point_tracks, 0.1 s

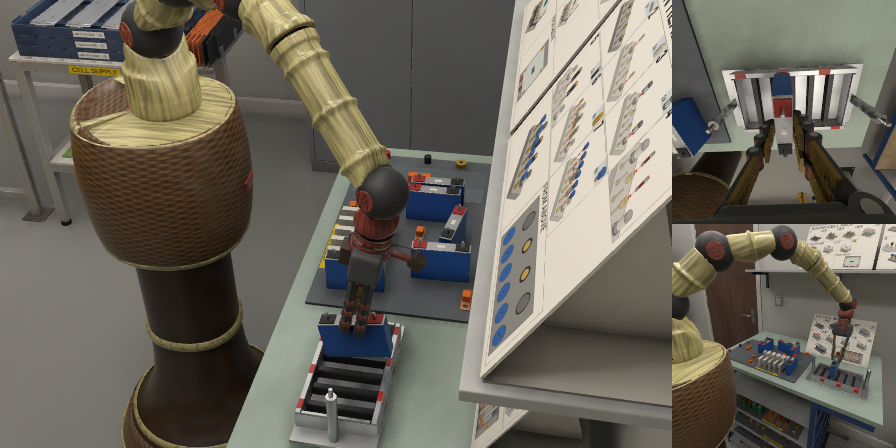R 33 164 1445, -14 76 63, -23 60 -77, 25. Base. Camera 1136, -4 -80 -59
0: (365.2, 267.0, 1.369)
1: (356.8, 308.4, 1.462)
2: (351.3, 326.2, 1.427)
base: (0.000, 0.000, 0.000)

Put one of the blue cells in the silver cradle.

0: (371.5, 269.0, 1.369)
1: (357.4, 310.9, 1.459)
2: (353.1, 324.8, 1.431)
